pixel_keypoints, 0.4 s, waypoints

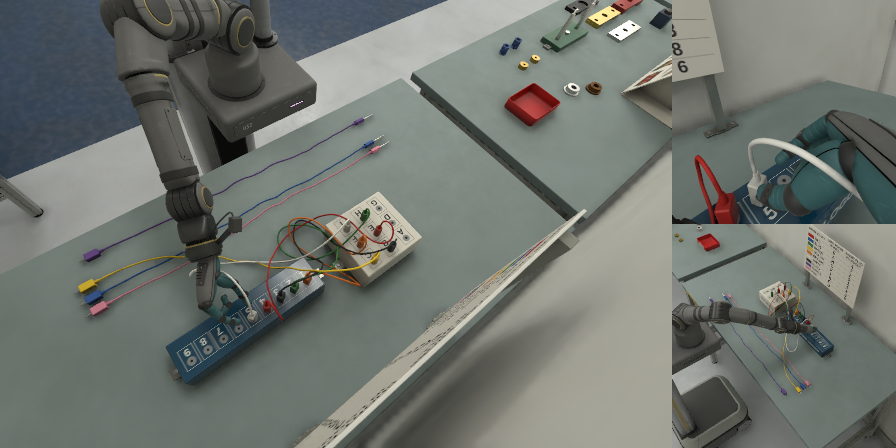R -176 160 646, 60 63 49, -38 77 -52, 14, tips 13 21 104, 13 58 106, 5 36 62. Base. Camera 747, 10 -48 -87

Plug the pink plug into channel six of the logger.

R331562448393606458381635452t500500500i500501500m500500499 B500500500
